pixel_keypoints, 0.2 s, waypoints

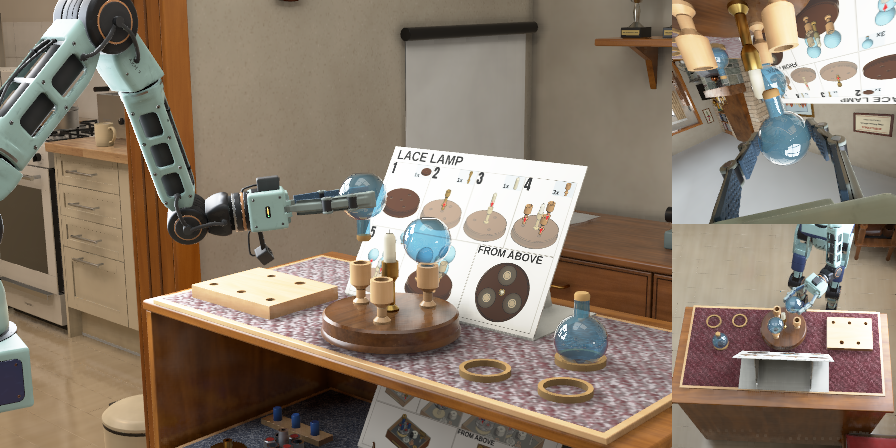R 40 -43 1673, 99 -12 7, -9 -13 99, 77. Camera 546, -2 -98 -21

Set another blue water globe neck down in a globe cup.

R448488514524481519517467510
